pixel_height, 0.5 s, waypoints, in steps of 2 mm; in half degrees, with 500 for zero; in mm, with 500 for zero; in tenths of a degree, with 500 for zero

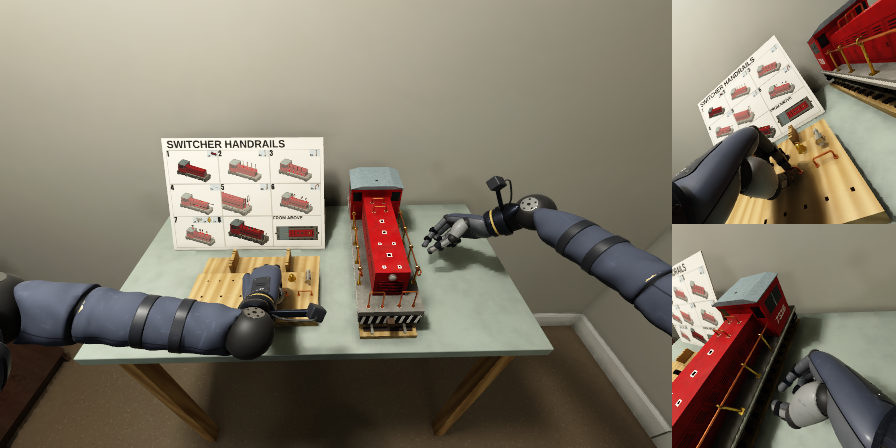R 228 488 485, -74 59 -31, -17 29 94, 4, tips 15 32 125, 16 60 125, 6 43 74, -10 40 66, -21 39 59. L -131 536 388, -1 92 40, 15 39 -91, 0, tips 15 -40 124, 17 -54 125, 7 -44 67, -10 -41 59, -22 -40 54. Base. Camera 1376, 0 65 76, 100 0 0

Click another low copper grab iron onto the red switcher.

Rt500500499i500500500m500500499r500500500l500500500 L277287426t501495498i501504499m500500500r500500500l500500500 B500500500
